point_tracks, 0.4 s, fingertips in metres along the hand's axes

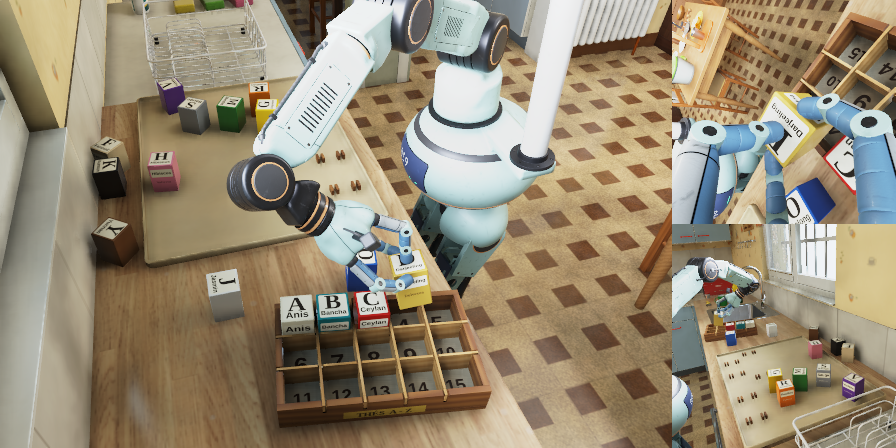R 101 59 826, 79 44 41, -60 68 42, 30, tips 0 -9 138, 30 4 144, -30 5 144. Base. Camera 764, 0 -73 -68
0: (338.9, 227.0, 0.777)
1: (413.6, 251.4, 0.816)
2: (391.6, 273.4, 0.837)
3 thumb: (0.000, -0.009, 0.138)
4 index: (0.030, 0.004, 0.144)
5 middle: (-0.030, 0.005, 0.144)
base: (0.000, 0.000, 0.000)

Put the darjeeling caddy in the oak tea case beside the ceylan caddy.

0: (342.3, 234.5, 0.787)
1: (410.1, 264.3, 0.833)
2: (393.9, 278.7, 0.847)
4 index: (-0.008, 0.000, 0.125)
5 middle: (0.008, 0.000, 0.125)
